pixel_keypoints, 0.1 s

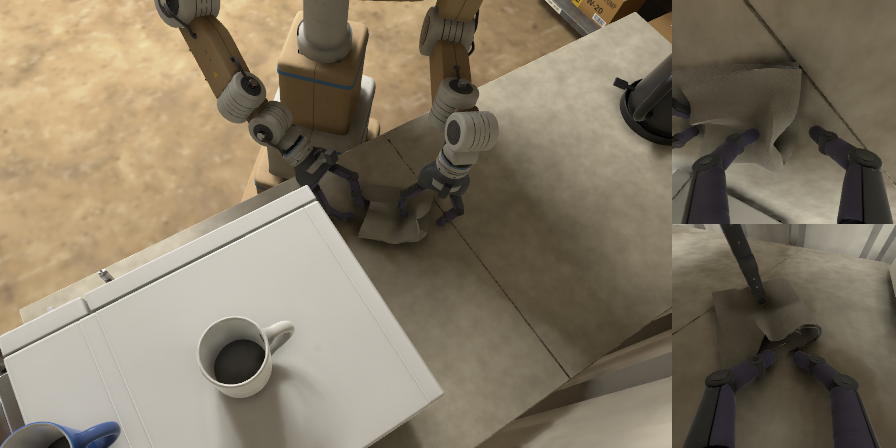R 35 -33 1067, 67 66 33, -54 74 -39, 20, tips 0 -19 146, 0 18 146. L 174 -15 1049, -20 58 79, 97 23 8, 58, tips 0 37 146, 0 -37 146. Camera 1837, 5 -44 -90

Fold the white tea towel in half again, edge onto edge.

R476413501522462502510487499t500499500i500500501 L612425490609491491568477490t500500500i500499500
